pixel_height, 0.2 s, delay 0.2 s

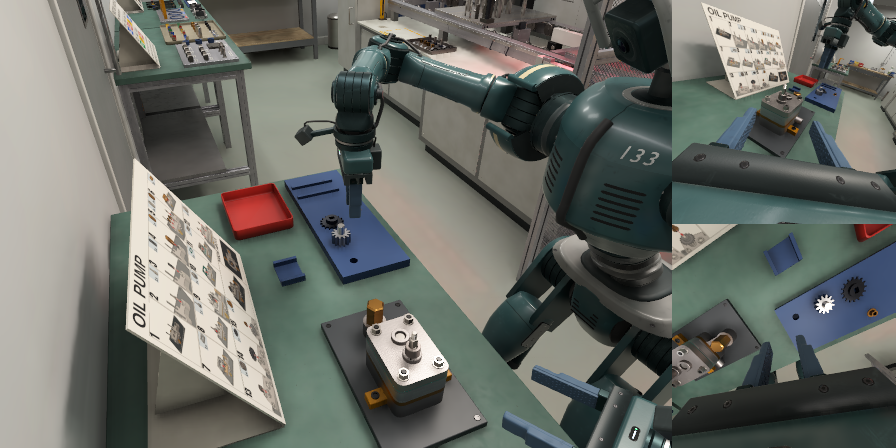R 23 455 710, -1 100 0, -10 -1 99, 34. L 222 494 333, -75 13 65, 66 1 75, 75. Base. Camera 631, -1 57 82, 100 2 0

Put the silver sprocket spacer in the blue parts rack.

R375238186499500500500 L528398138500500500500 B500500500
